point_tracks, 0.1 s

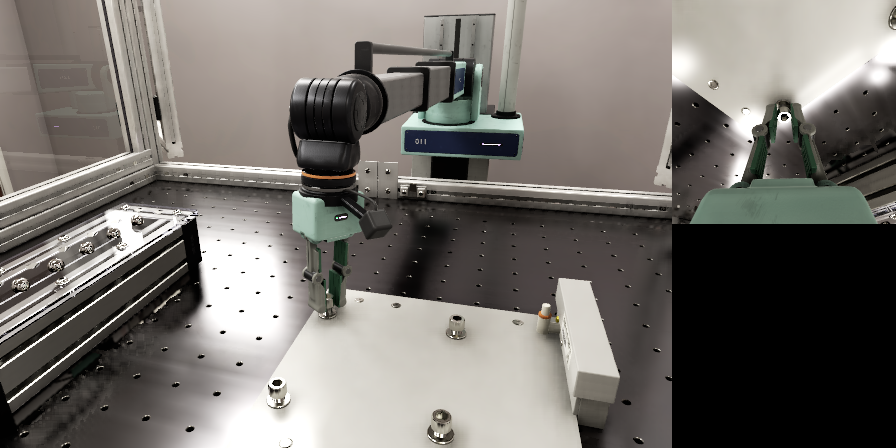R -11 90 617, -2 95 30, -81 17 -56, 17. Base. Camera 356, -3 -92 -38
0: (327.4, 202.4, 0.580)
1: (338.4, 291.0, 0.627)
2: (313.9, 298.4, 0.606)
base: (0.000, 0.000, 0.000)

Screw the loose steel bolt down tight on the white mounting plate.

0: (327.5, 201.2, 0.581)
1: (339.7, 294.1, 0.616)
2: (313.1, 293.4, 0.617)
